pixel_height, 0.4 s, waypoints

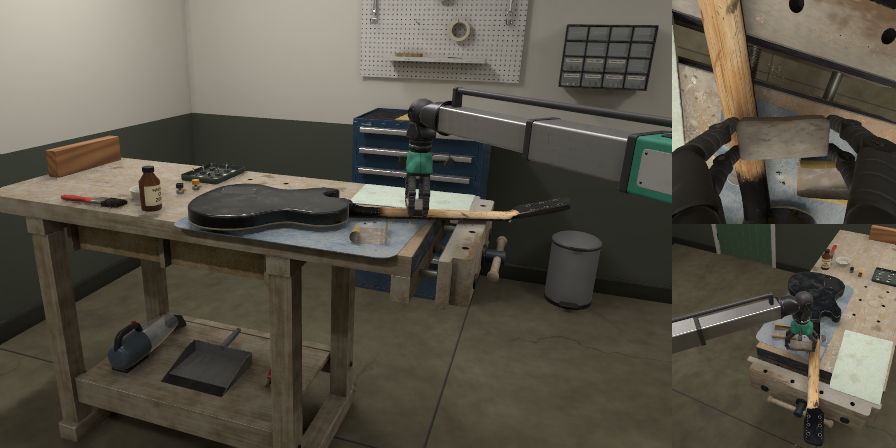R 223 443 1450, 0 100 0, -5 0 -100, 95, tips 18 -56 147, 18 54 147, -18 55 147, -18 -57 147. Camera 508, 0 33 95, 100 -1 0

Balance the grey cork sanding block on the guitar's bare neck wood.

R440199064500497500485t500508501i500485501m500486501r500515501
